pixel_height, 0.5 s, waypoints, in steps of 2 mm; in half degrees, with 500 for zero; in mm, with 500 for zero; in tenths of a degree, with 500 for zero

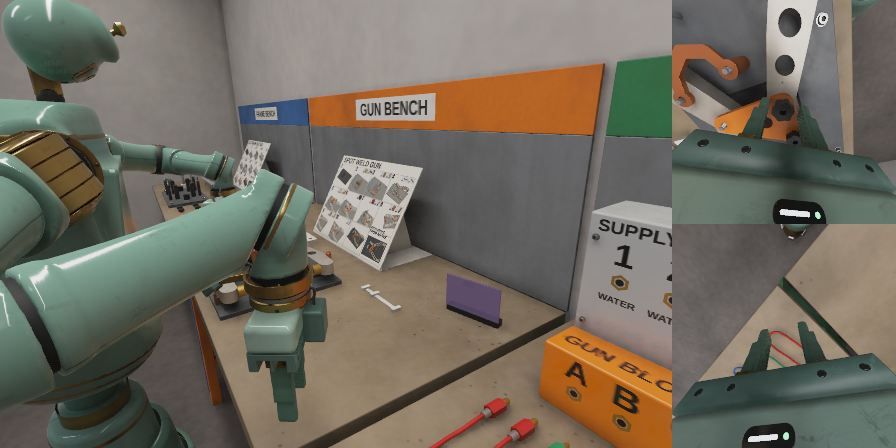R -68 306 341, 0 100 0, 9 0 100, 39. L -323 348 993, 0 100 0, -100 0 5, 40. Base. Camera 1287, -2 30 95, 100 6 0

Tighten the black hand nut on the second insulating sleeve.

R291392491 L229240470500506500499 B500500500
